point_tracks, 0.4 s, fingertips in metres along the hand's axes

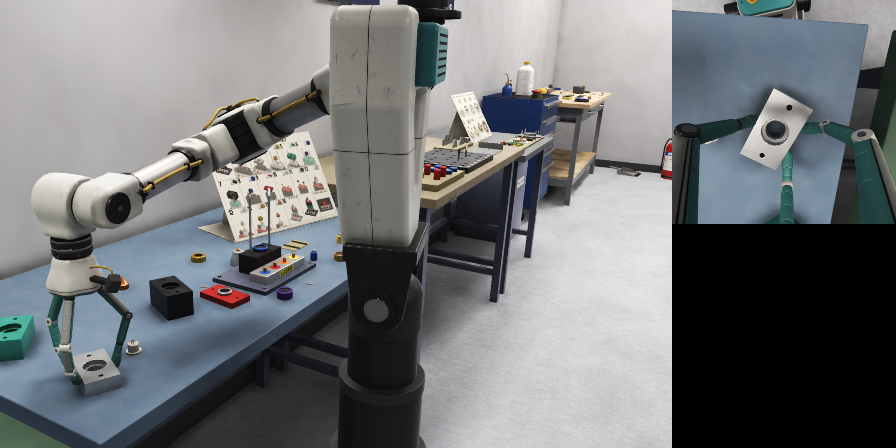R -415 241 983, -3 96 29, -83 14 -54, 54, tips 0 -46 199, 22 17 198, -20 18 198. Base. Camera 548, 3 -96 -29
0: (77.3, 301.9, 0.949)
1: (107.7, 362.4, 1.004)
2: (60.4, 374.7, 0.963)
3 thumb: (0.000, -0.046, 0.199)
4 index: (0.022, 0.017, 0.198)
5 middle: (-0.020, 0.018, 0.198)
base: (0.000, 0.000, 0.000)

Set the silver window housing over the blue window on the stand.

0: (89.7, 273.4, 0.965)
1: (114.9, 335.9, 1.014)
2: (77.6, 343.7, 0.986)
3 thumb: (0.000, -0.019, 0.195)
4 index: (0.020, -0.001, 0.195)
5 middle: (-0.015, -0.007, 0.193)
